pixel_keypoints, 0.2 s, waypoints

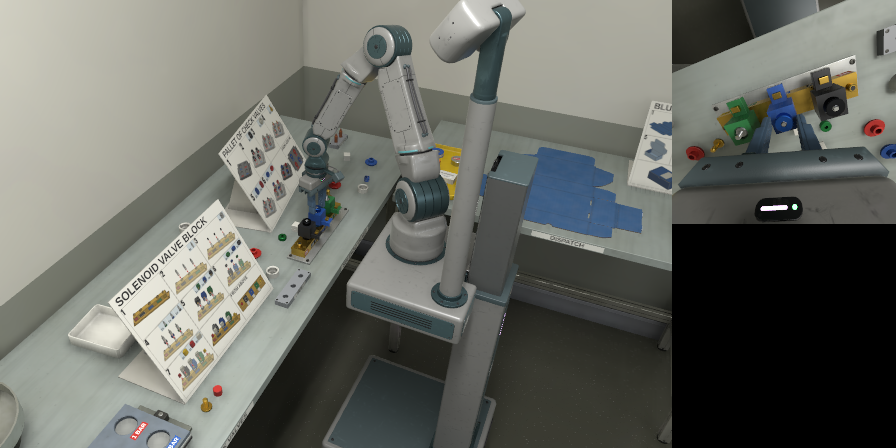R -58 -54 1814, -1 80 60, -61 47 -64, 36. Base. Camera 1148, 1 -80 -60

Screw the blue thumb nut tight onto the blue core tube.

R480423500483468496477476503 B500500500
